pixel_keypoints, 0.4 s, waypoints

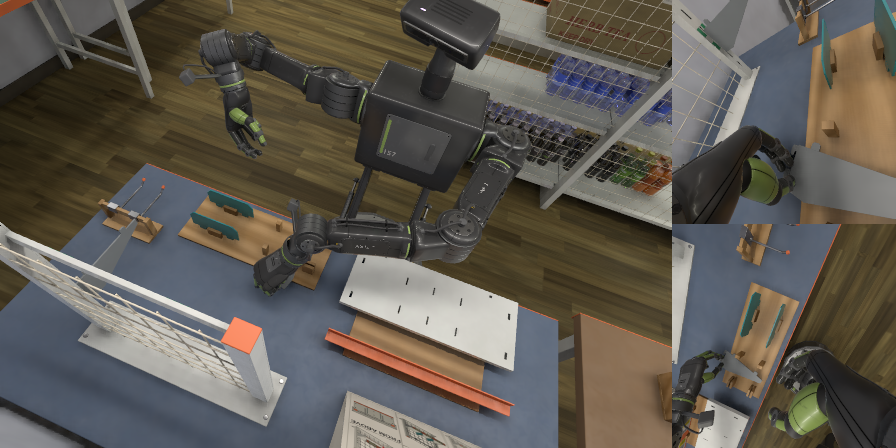R -188 -186 844, 64 77 6, -49 35 80, 33, tips 15 22 124, 24 71 126, 7 71 126, -10 40 66, -21 40 60. L -147 141 864, 3 54 84, 96 -25 13, 10, tips 15 -35 124, 23 -60 126, 6 -60 125, -10 -40 66, -22 -39 59. Base. Camera 1632, 11 -55 -83

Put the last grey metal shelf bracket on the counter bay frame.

R389325500426374496418393503t500500500r500500500l500500500 L433544508450575507435581506t501500501i500500499m500499501r500500500l500501500 B500500500
